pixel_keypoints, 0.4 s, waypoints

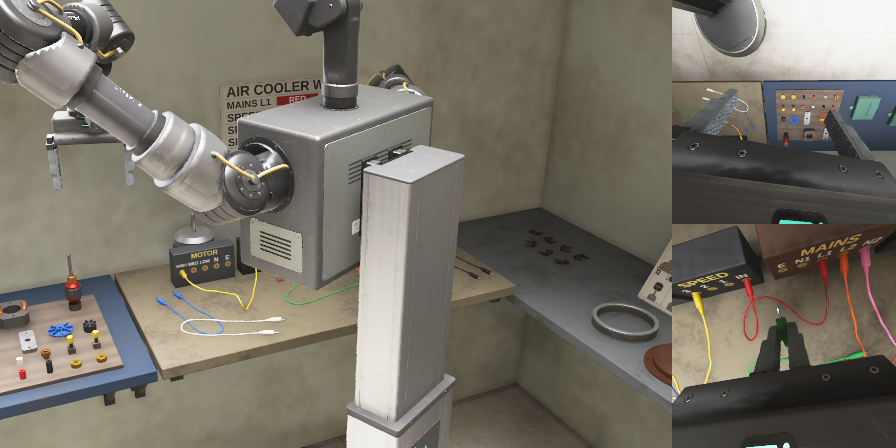R -65 37 2070, -18 72 67, 90 -16 41, 11. L -425 -77 1344, -2 92 39, -97 7 -22, 110. Base. Camera 969, 2 -92 -39

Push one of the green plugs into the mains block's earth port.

R485497518473543519480541518 L252334500 B500500500
